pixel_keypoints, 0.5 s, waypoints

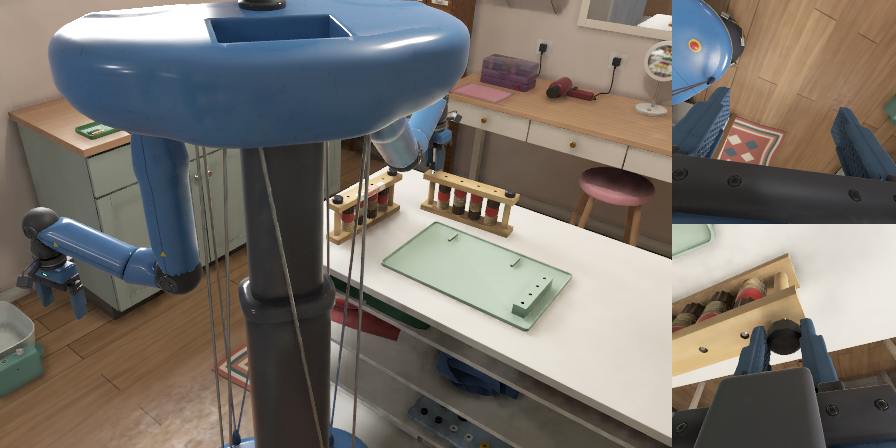R 308 -189 1879, 8 80 59, -69 -38 62, 31. L -638 192 1407, -2 85 52, -90 -23 36, 94. Base. Camera 1768, 2 -85 -52

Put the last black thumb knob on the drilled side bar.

R597361501599413506594410496 L218558500 B500500500
